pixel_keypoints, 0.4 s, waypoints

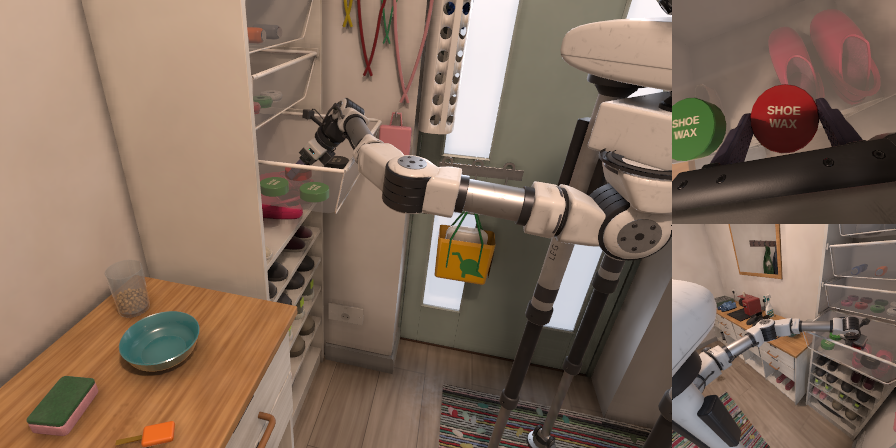R -105 -155 1192, -61 53 59, 39 -44 81, 74. Camera 650, 1 -88 -48

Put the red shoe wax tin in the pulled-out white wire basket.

R487377500452429493472408508
